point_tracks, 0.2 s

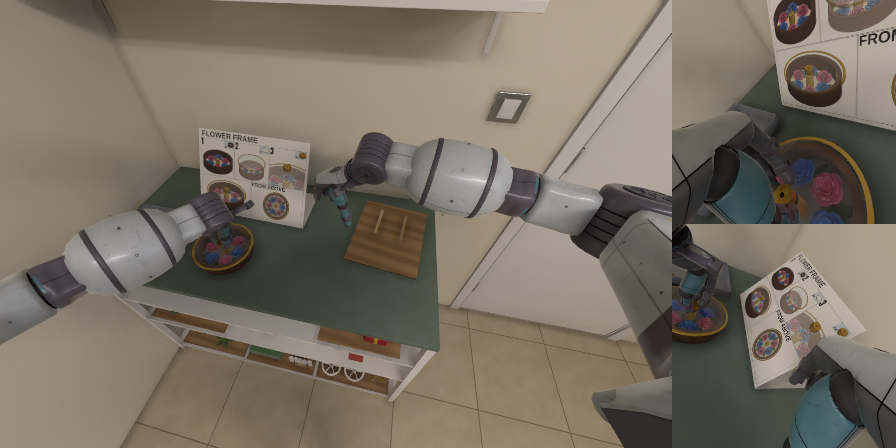R -13 -44 776, 0 67 74, -65 -56 51, 85, tips 21 -14 152, 22 128 153, 8 54 93. L -369 55 855, -1 68 74, 72 51 -46, 19, tips 22 -38 152, 33 -77 154, 9 -78 153. Base. Head -9 48. Camera 732, 0 -67 -74
0: (330.1, 175.0, 0.687)
1: (342.5, 218.0, 0.749)
2: (319.6, 198.8, 0.802)
3: (0.021, -0.014, 0.152)
4: (0.022, 0.128, 0.153)
5: (0.008, 0.054, 0.093)
10: (208.0, 214.0, 0.767)
11: (224.0, 243.4, 0.846)
12: (217.7, 236.9, 0.864)
13: (0.022, -0.038, 0.152)
14: (0.033, -0.077, 0.154)
15: (0.009, -0.078, 0.153)
base: (0.000, 0.000, 0.000)
head: (-0.158, 0.830)

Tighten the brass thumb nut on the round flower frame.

0: (329.6, 175.0, 0.686)
1: (342.2, 218.0, 0.748)
2: (319.3, 198.8, 0.802)
3: (0.022, -0.014, 0.152)
4: (0.022, 0.130, 0.153)
5: (0.008, 0.054, 0.094)
10: (207.3, 214.2, 0.766)
11: (220.9, 242.8, 0.848)
12: (220.1, 237.7, 0.862)
13: (0.022, -0.049, 0.150)
14: (0.033, -0.074, 0.153)
15: (0.009, -0.072, 0.152)
